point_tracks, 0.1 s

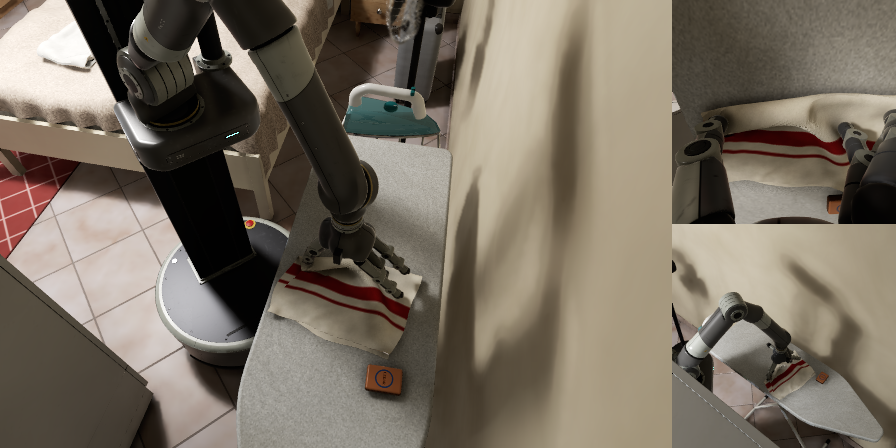R 22 99 981, 1 59 81, 95 26 -19, 152, tips 0 -90 176, 30 124 157, 0 87 179, -30 124 157. Camera 1763, 0 -59 -81
0: (345.8, 237.0, 0.884)
1: (308.9, 256.9, 0.998)
2: (382.5, 278.2, 0.964)
3: (0.000, -0.090, 0.176)
4: (0.030, 0.124, 0.157)
5: (0.000, 0.087, 0.179)
6: (-0.030, 0.124, 0.157)

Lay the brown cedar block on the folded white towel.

0: (345.7, 232.5, 0.872)
1: (313.3, 252.0, 0.988)
2: (377.8, 275.8, 0.951)
3: (0.000, -0.079, 0.176)
5: (0.000, 0.076, 0.178)
